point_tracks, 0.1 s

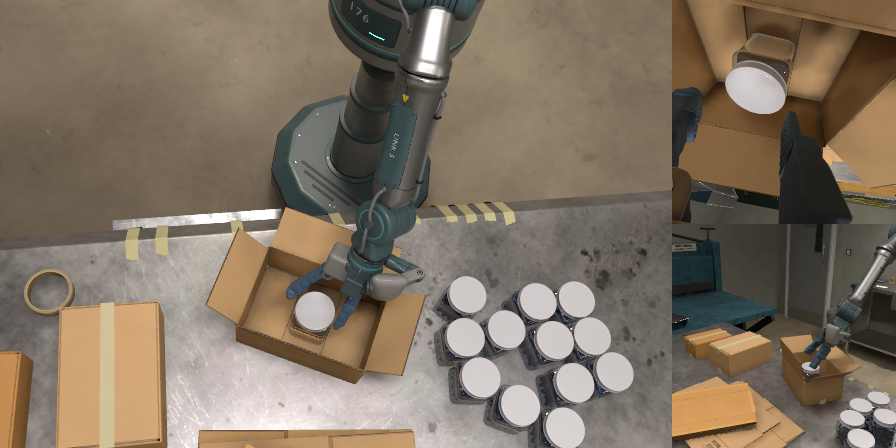R 1 173 1319, -32 74 59, 90 44 -6, 86. Camera 1408, 12 -38 -92
0: (358.0, 272.0, 1.248)
1: (309.7, 304.9, 1.322)
2: (361.6, 330.9, 1.316)

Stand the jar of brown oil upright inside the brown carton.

0: (362.3, 261.6, 1.202)
1: (311.0, 295.8, 1.276)
2: (366.8, 323.7, 1.269)
